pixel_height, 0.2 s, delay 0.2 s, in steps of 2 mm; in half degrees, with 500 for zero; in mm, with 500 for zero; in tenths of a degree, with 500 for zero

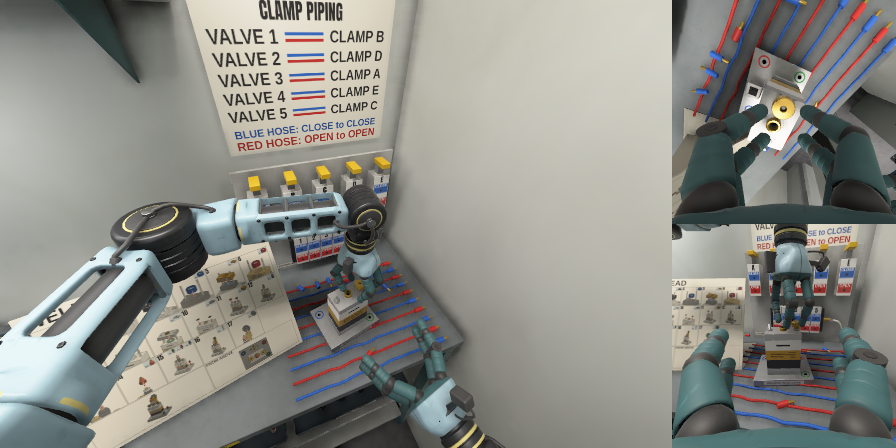R 112 460 204, -51 -7 86, 86 0 51, 112, tips 19 -66 131, 19 66 131, -19 66 131, -19 -66 131. L 47 457 339, 0 100 0, 80 0 -60, 33, tips 18 24 131, 19 -25 131, -19 -24 131, -19 24 131. Base. Camera 1471, 0 62 78, 100 0 0

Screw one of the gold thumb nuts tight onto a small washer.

R394346506t500500500i500500500m500500500r500500500 L363286507500384500500i500500500m500500500r500500500 B500500500
